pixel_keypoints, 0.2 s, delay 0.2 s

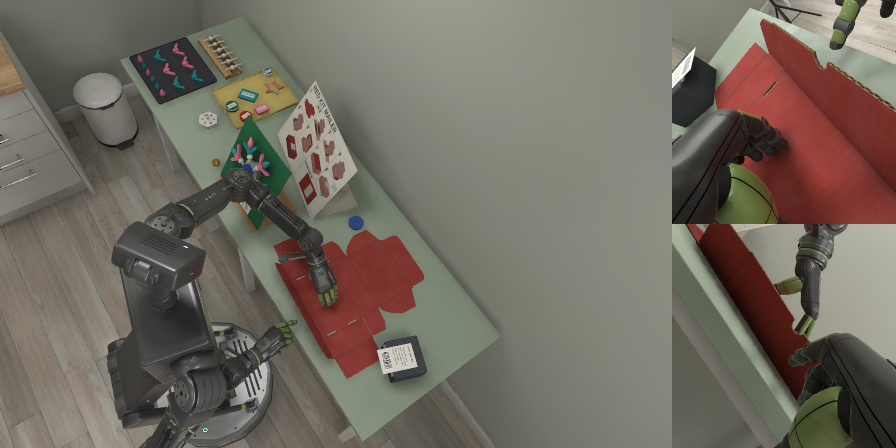R -164 374 1587, 51 18 84, 48 -87 -11, 71, tips 15 -12 123, 15 105 123, 6 43 74, -10 40 66, -22 39 60. L -57 232 1664, -1 45 89, -38 -83 41, 79, tips 13 1 124, 21 -92 126, 4 -94 125, -12 -95 121, -27 -95 107. Base. Camera 2444, 10 -47 -88

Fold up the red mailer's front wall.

R427668500443687501457648500t500500500m500500500r500501500l501500500 L483577498479579497488613499t501498500i500499500m500500500r500500500l499498499 B500500500
